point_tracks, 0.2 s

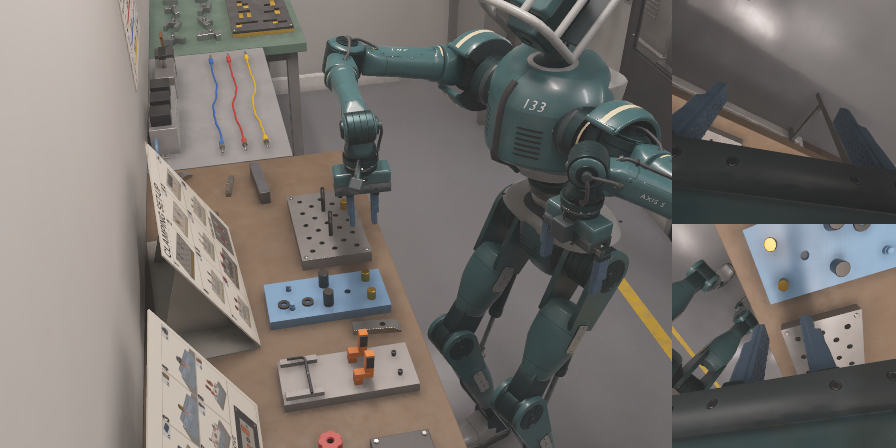R 55 -12 1625, 6 81 58, -99 11 -5, 34. L 407 75 1391, 3 81 58, 48 50 -72, 110. Base. Camera 1108, -3 -81 -58
0: (359.9, 166.8, 1.555)
1: (375.2, 215.8, 1.626)
2: (349.1, 218.6, 1.623)
10: (578.9, 209.4, 1.321)
11: (595.9, 286.9, 1.344)
12: (543.8, 246.9, 1.438)
base: (0.000, 0.000, 0.000)

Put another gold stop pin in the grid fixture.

0: (362.6, 169.5, 1.546)
1: (376.7, 219.0, 1.618)
2: (350.4, 221.4, 1.614)
10: (578.8, 209.3, 1.322)
11: (595.7, 286.8, 1.344)
12: (543.7, 246.8, 1.438)
